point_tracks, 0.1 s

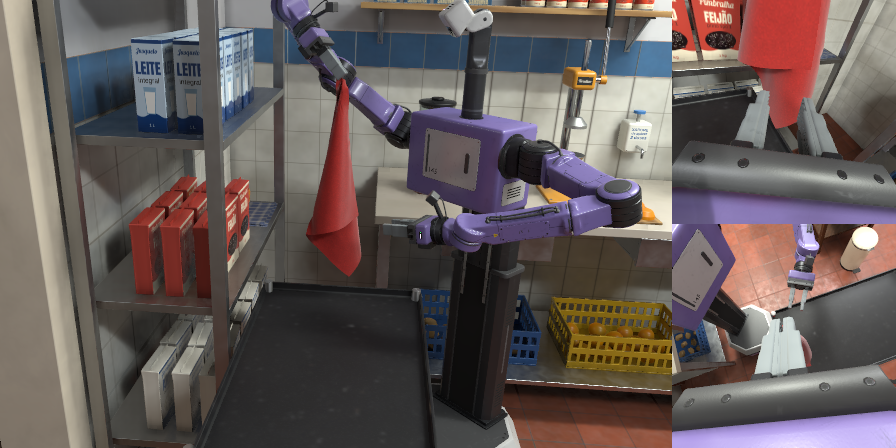R 10 -377 1545, 60 80 2, -28 24 -93, 2. L 144 8 1580, -81 -6 59, 58 -27 77, 33. Camera 1651, 3 -94 -35
0: (310.1, 33.4, 1.542)
1: (340.3, 72.0, 1.555)
2: (337.9, 72.1, 1.535)
10: (433.6, 229.1, 1.509)
11: (396.6, 223.3, 1.600)
12: (385.9, 229.0, 1.559)

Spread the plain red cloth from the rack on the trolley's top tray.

0: (310.1, 33.3, 1.542)
1: (340.5, 71.9, 1.556)
2: (337.8, 72.1, 1.534)
